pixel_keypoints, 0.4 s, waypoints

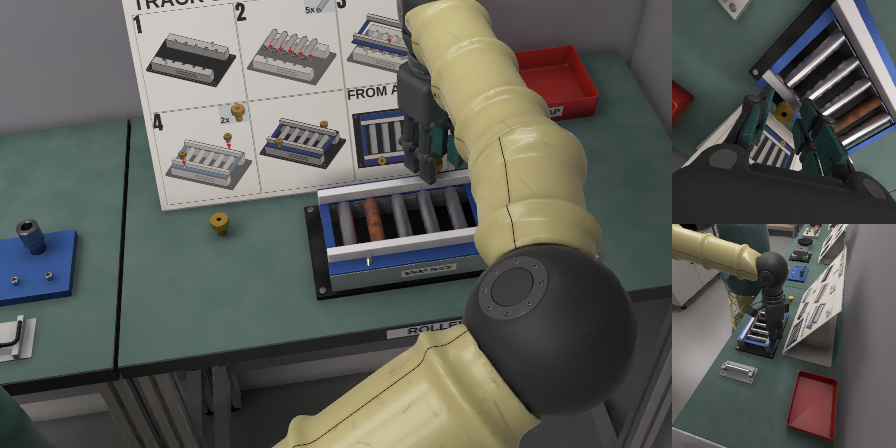R 129 -90 1096, 8 67 74, -78 50 -37, 36. Camera 1700, -7 -66 -74

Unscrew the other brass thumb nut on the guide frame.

R596290500616391493574403508
